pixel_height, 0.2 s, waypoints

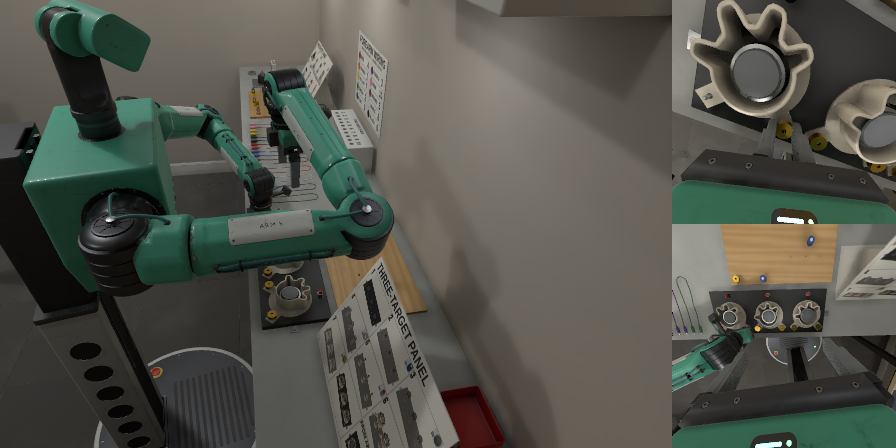R -100 533 875, 0 100 0, 34 0 -94, 110. L -206 879 1032, 0 100 0, 42 0 -91, 22. Base. Camera 900, 2 62 78, 100 -3 0

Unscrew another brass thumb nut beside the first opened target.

R288169367500500500500 L263234020500444500478 B501500500
